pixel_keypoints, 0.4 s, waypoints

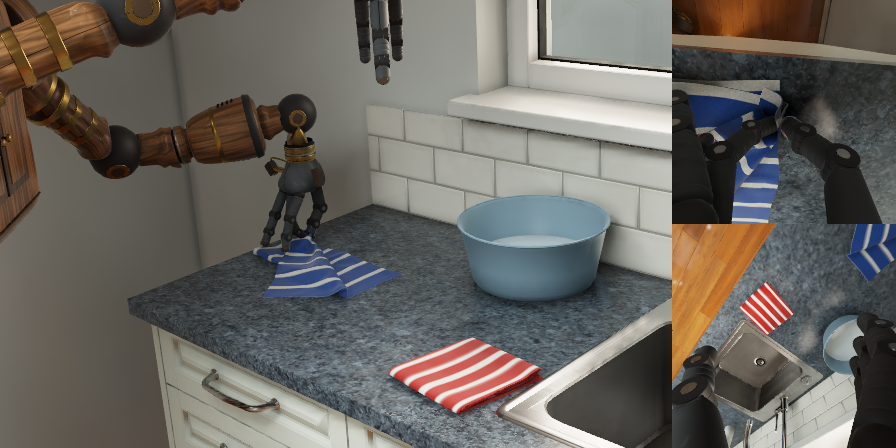R 62 -221 1412, 8 94 34, 3 -34 94, 126, tips 0 -75 145, 23 74 147, 0 74 147, -23 74 147. L -55 12 2038, 8 94 34, 72 -29 63, 0, tips 0 6 146, 23 -89 140, 0 -12 147, -23 -77 145. Camera 718, -8 -94 -34

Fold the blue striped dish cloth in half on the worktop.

R539131499544272499544241499 L469415506479499506471503506t500490495i500499499m500514494r500500500
